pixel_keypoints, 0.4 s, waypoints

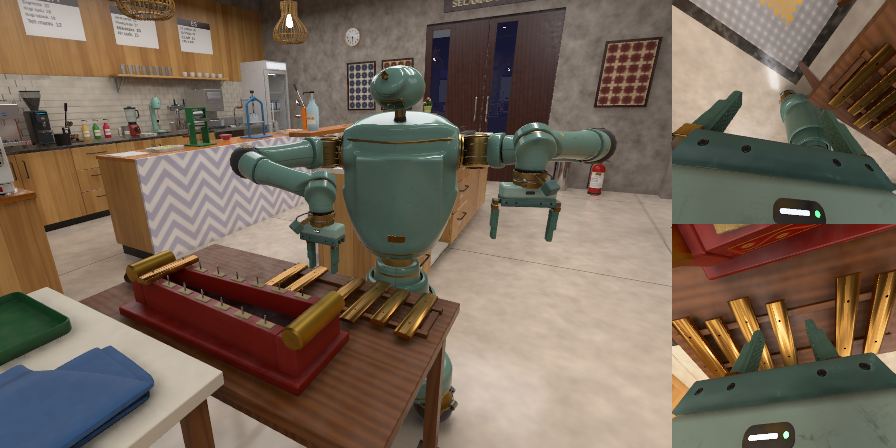R -33 112 981, 2 94 33, -85 -15 50, 58. L 435 24 870, 3 94 33, -98 -4 19, 110. Base. Camera 555, -3 -95 -32

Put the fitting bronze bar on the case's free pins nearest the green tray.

R541527505554595504528585504 L690440500 B500500500
